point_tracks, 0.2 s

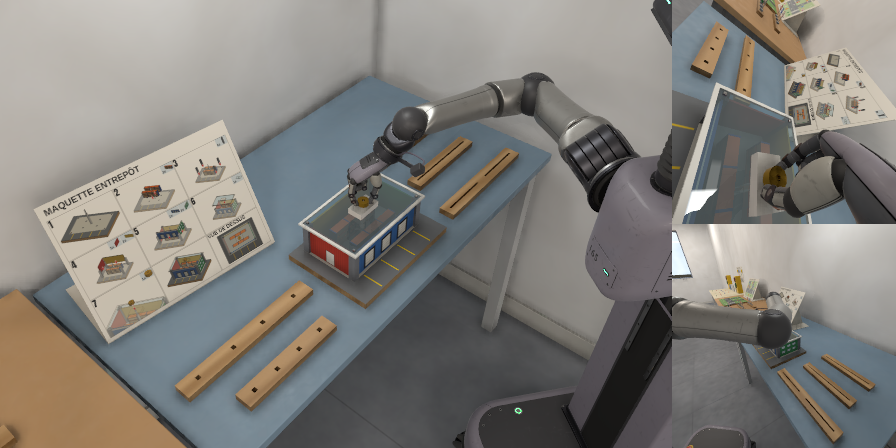R 60 -51 1414, 3 73 69, -98 14 -11, 10, tips 13 24 104, 13 56 105, 6 38 53, -8 35 47. Base. Camera 1809, -1 -72 -69
0: (362.8, 155.3, 1.332)
1: (369.5, 198.5, 1.416)
2: (356.1, 200.4, 1.412)
3: (0.013, 0.024, 0.104)
4: (0.013, 0.056, 0.105)
5: (0.006, 0.038, 0.053)
6: (-0.008, 0.035, 0.047)
base: (0.000, 0.000, 0.000)

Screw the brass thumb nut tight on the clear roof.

0: (363.4, 154.9, 1.332)
1: (366.9, 200.3, 1.411)
2: (358.3, 197.9, 1.418)
3: (0.015, 0.036, 0.101)
4: (0.015, 0.041, 0.101)
6: (-0.008, 0.036, 0.047)
